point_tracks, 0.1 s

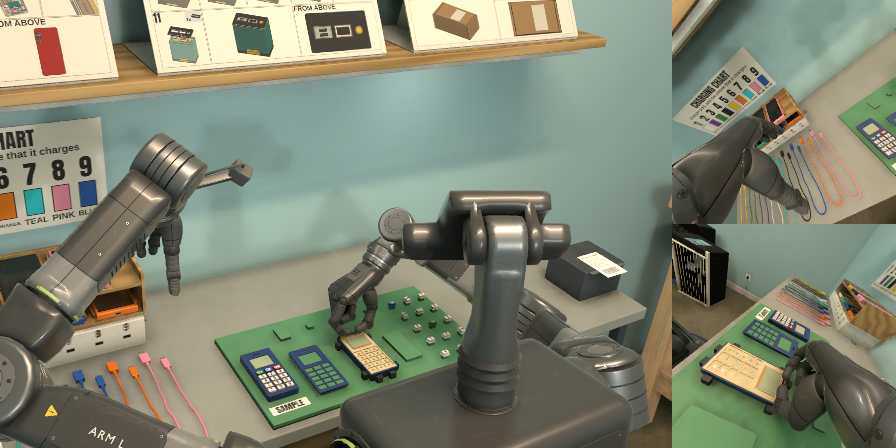R 29 211 1409, -5 97 24, -86 9 -50, 3, tips 18 33 106, 19 58 108, 7 44 65, -10 42 58, -22 42 52. L -250 61 1064, -6 89 46, 49 43 -76, 96, tips 15 12 123, 21 -106 124, 4 -106 125, -13 -107 122, -28 -104 102. Base. Camera 864, 6 -89 -46
0: (353.9, 274.3, 1.379)
1: (355.5, 333.6, 1.414)
2: (345.4, 335.6, 1.403)
3: (0.018, 0.033, 0.106)
4: (0.019, 0.058, 0.108)
5: (0.007, 0.044, 0.065)
6: (-0.010, 0.042, 0.058)
7: (-0.022, 0.042, 0.052)
10: (156.0, 189.9, 1.009)
11: (173.1, 285.9, 1.020)
12: (147.8, 247.4, 1.108)
13: (0.015, 0.012, 0.123)
14: (0.021, -0.106, 0.124)
15: (0.004, -0.106, 0.125)
16: (-0.013, -0.107, 0.122)
17: (-0.028, -0.104, 0.102)
base: (0.000, 0.000, 0.000)

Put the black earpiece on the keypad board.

0: (353.8, 274.5, 1.381)
1: (355.2, 334.2, 1.414)
2: (346.2, 335.8, 1.404)
3: (0.018, 0.037, 0.104)
4: (0.019, 0.054, 0.106)
5: (0.007, 0.044, 0.066)
6: (-0.010, 0.041, 0.059)
7: (-0.021, 0.042, 0.052)
10: (156.1, 189.9, 1.009)
11: (173.2, 286.0, 1.020)
12: (147.8, 247.5, 1.108)
